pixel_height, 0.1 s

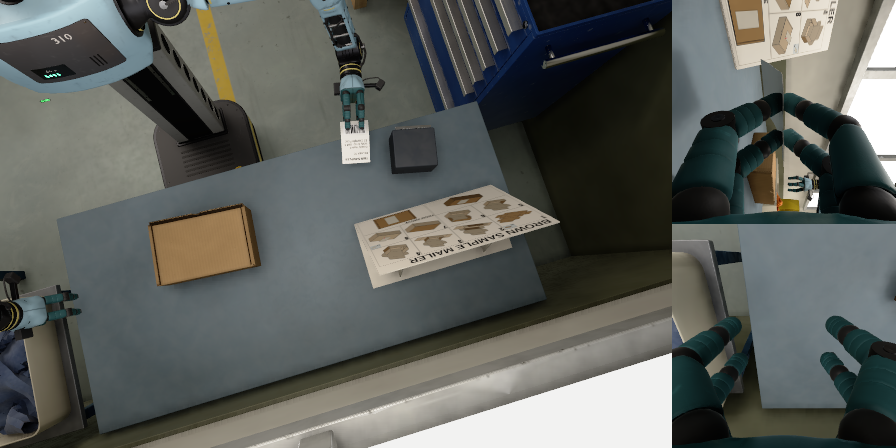R -673 944 -88, 0 100 0, 96 0 28, 70, tips 18 -43 131, 19 43 131, -19 43 131, -19 -43 131. L 51 991 393, 6 -1 -100, 0 -100 1, 0, tips 18 4 130, 19 -6 130, -19 -7 128, -19 4 130. Base. Camera 1110, 0 99 13, 100 0 0

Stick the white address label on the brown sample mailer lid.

R055309166500500500501t500500500m500500500r500500500 L353125119t500488494i500519490m500516491r500481489 B500500500
